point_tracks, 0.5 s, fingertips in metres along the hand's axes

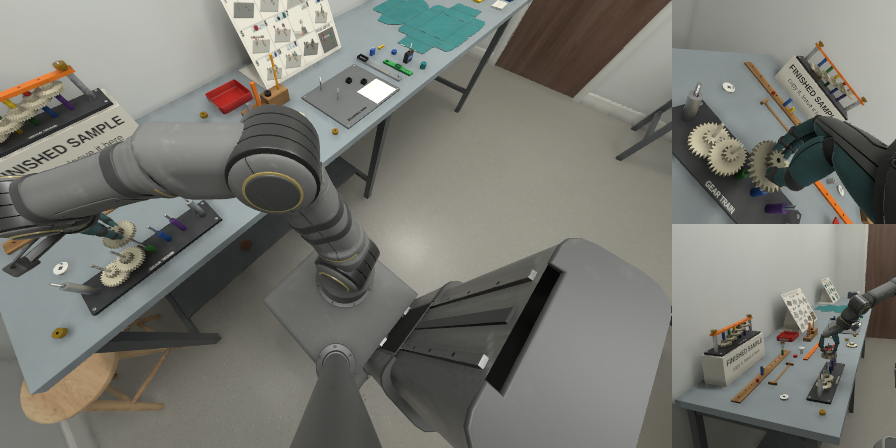R -461 14 461, 0 44 90, -79 -55 27, 18, tips 13 23 104, 20 53 105, 5 54 105. Base. Camera 551, 0 -44 -90
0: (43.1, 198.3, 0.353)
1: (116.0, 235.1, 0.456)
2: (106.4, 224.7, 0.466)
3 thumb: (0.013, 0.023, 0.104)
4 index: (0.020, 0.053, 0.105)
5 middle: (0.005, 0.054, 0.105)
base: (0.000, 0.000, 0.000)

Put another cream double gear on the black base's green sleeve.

0: (52.3, 202.9, 0.366)
1: (119.5, 235.7, 0.470)
2: (113.6, 229.5, 0.476)
3 thumb: (0.014, 0.037, 0.100)
4 index: (0.019, 0.044, 0.102)
5 middle: (0.005, 0.047, 0.102)
